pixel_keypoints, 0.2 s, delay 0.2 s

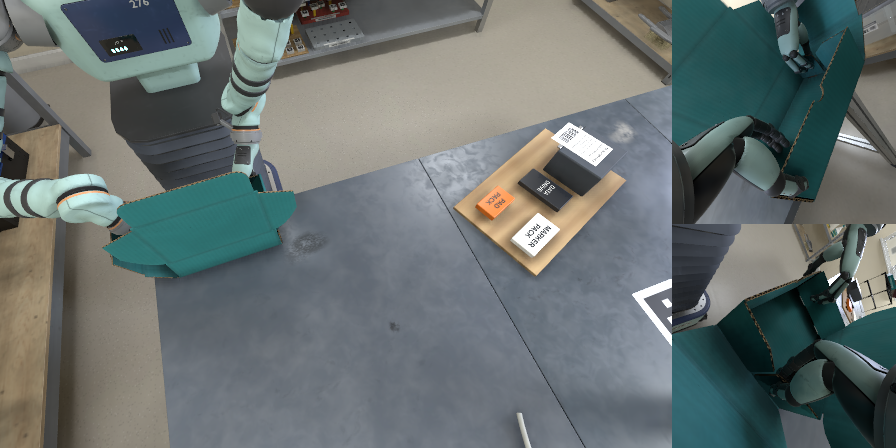R -360 54 754, -7 72 69, 93 -21 31, 0, tips 13 33 104, 18 42 105, 5 43 104. L -201 -81 809, 6 54 84, 10 -84 53, 45, tips 13 -11 104, 18 -67 105, 4 -70 105. Base. Camera 1483, -2 -47 -88

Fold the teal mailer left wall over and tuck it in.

R321478510331540509341537510t504532482i497479488m499493496 L398394502417434500412462505t499500500i500500500m499503500 B500500500
